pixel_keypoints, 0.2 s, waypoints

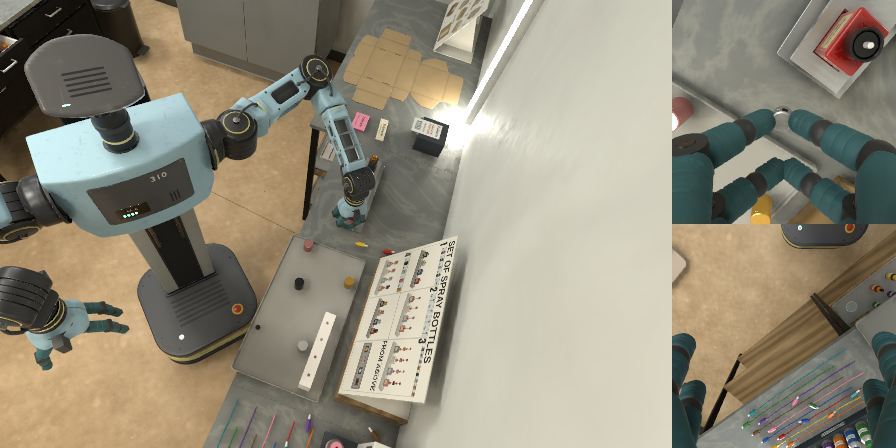R -467 209 741, -13 49 86, 85 -40 35, 112, tips 19 -66 131, 19 66 131, -19 66 131, -19 -66 131. L 36 -6 1275, -12 50 86, 95 -18 24, 7, tips 19 10 129, 19 -13 130, -19 -5 127, -19 5 127. Base. Camera 1198, 13 -50 -86

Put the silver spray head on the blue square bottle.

R217639500209694500284642500 L538416527531447526529453524t500484493i500527485m500518490r500482490 B500500500
